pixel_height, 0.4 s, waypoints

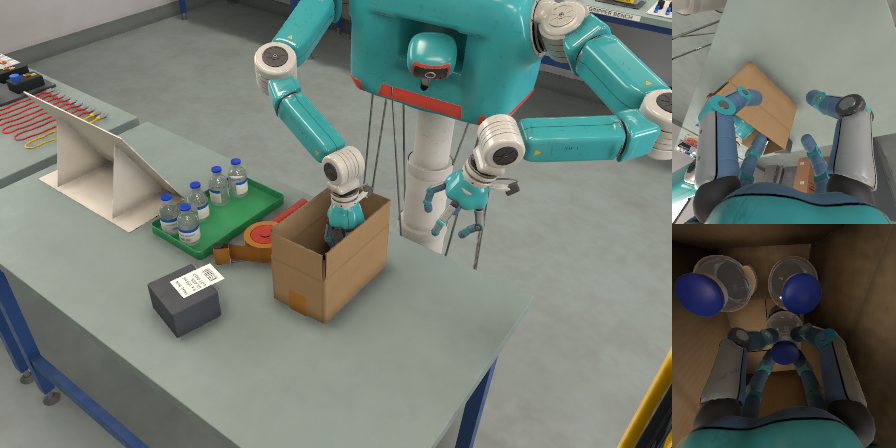R 38 866 1036, 6 100 -5, 14 -5 -99, 23, tips 0 -18 123, 19 0 124, 0 19 123, -18 0 123. L 223 688 908, -28 94 21, 77 35 -54, 66, tips 0 40 123, 39 0 123, 0 -39 123, -39 0 123. Base. Camera 969, 1 61 79, 100 -1 0

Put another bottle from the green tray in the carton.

R346243112500500500529t500483501i518500500m500517500r482500500 L445219281500500500499t500500500i500500500m500499501r500500501 B500500500
